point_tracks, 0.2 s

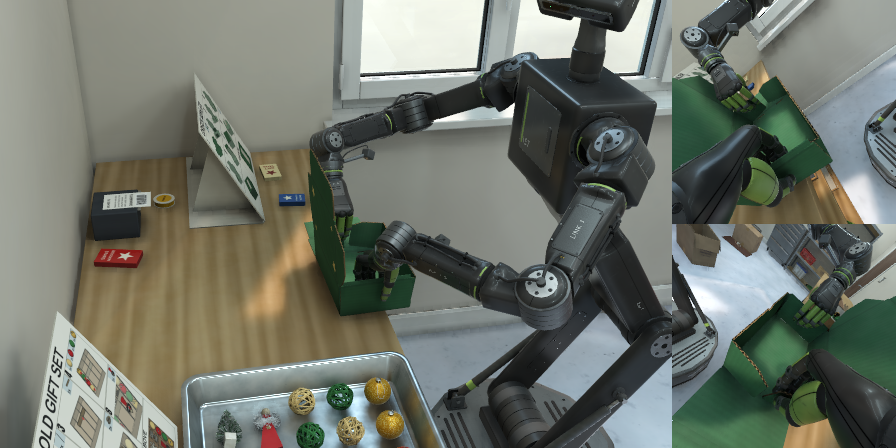R 9 27 1810, -7 86 50, 28 50 -82, 0, tips 16 38 123, 23 50 124, 4 52 125, -13 53 122, -28 54 109. L 98 146 1623, -3 85 52, 25 51 -82, 14, tips 16 -34 123, 22 -63 125, 4 -64 125, -12 -64 120, -28 -61 109. Base. Camera 1791, 2 -86 -51
0: (342.3, 189.8, 1.750)
1: (337.5, 232.2, 1.818)
2: (339.8, 236.5, 1.801)
3: (0.016, 0.038, 0.123)
4: (0.023, 0.050, 0.124)
5: (0.004, 0.052, 0.125)
6: (-0.013, 0.053, 0.122)
7: (-0.028, 0.054, 0.109)
10: (384.5, 244.0, 1.561)
11: (383.3, 295.7, 1.609)
12: (378.4, 286.3, 1.637)
13: (0.016, -0.034, 0.123)
14: (0.022, -0.063, 0.125)
15: (0.004, -0.064, 0.125)
16: (-0.012, -0.064, 0.120)
17: (-0.028, -0.061, 0.109)
base: (0.000, 0.000, 0.000)

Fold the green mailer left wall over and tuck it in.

0: (341.9, 189.7, 1.751)
1: (337.1, 232.0, 1.819)
2: (339.3, 236.3, 1.803)
3: (0.019, 0.068, 0.108)
4: (0.019, 0.034, 0.116)
5: (0.005, 0.042, 0.120)
6: (-0.012, 0.048, 0.119)
7: (-0.027, 0.052, 0.109)
10: (384.9, 245.2, 1.558)
11: (382.7, 294.6, 1.614)
12: (379.9, 289.1, 1.630)
13: (0.018, -0.051, 0.117)
14: (0.021, -0.051, 0.121)
15: (0.004, -0.057, 0.122)
16: (-0.012, -0.061, 0.120)
